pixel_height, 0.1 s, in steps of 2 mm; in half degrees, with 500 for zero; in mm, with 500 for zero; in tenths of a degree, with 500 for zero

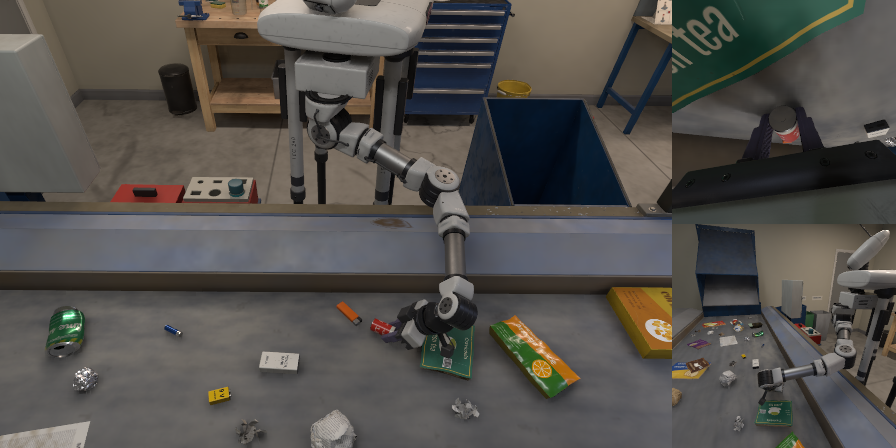R 148 909 611, -54 79 30, -48 0 -87, 32. Base. Camera 1756, 1 67 75, 100 -1 0

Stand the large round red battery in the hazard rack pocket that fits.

R391328430500500500468 B500500500
